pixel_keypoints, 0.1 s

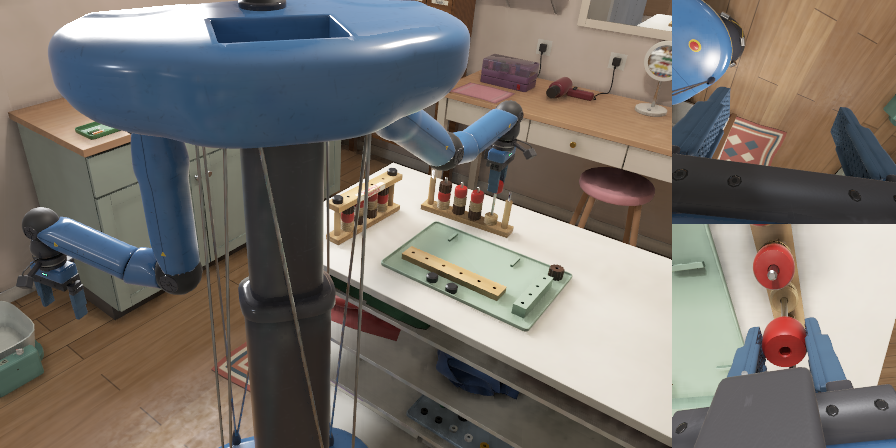R 478 -116 1786, -2 86 51, 58 -41 70, 39. L -638 192 1407, -2 85 52, -90 -23 36, 94. Base. Camera 1768, 2 -85 -52

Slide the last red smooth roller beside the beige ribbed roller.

R664388501654447503661438499 L218558500 B500500500
